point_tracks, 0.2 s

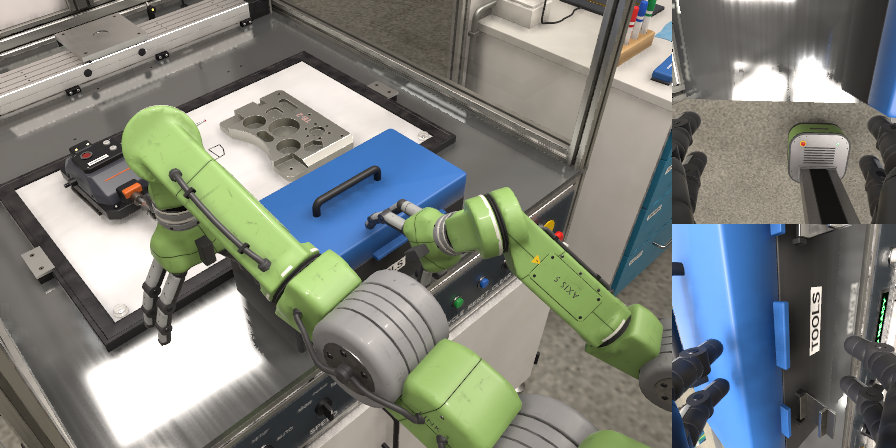R 99 41 1031, -41 17 90, 49 87 6, 96, tips 18 -56 147, 18 56 147, -18 56 147, -18 -56 147. L -173 97 844, 4 73 69, 76 -47 45, 126, tips 18 74 147, 18 -74 147, -18 -74 147, -18 74 147. Camera 1798, -4 -73 -69
0: (437.0, 237.2, 0.923)
1: (378.7, 216.8, 1.027)
2: (412.9, 278.8, 1.034)
3: (0.018, -0.056, 0.147)
4: (0.018, 0.056, 0.147)
5: (-0.018, 0.056, 0.147)
6: (-0.018, -0.056, 0.147)
10: (187.0, 231.5, 0.762)
11: (250.4, 268.6, 0.877)
12: (156.8, 325.9, 0.812)
13: (0.018, 0.074, 0.147)
14: (0.018, -0.074, 0.147)
15: (-0.018, -0.074, 0.147)
16: (-0.018, 0.074, 0.147)

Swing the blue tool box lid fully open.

0: (431.8, 224.1, 0.945)
1: (375.1, 204.4, 1.048)
2: (408.5, 265.8, 1.056)
6: (-0.018, -0.057, 0.147)
10: (187.6, 231.2, 0.763)
11: (250.8, 268.5, 0.878)
12: (157.2, 325.7, 0.812)
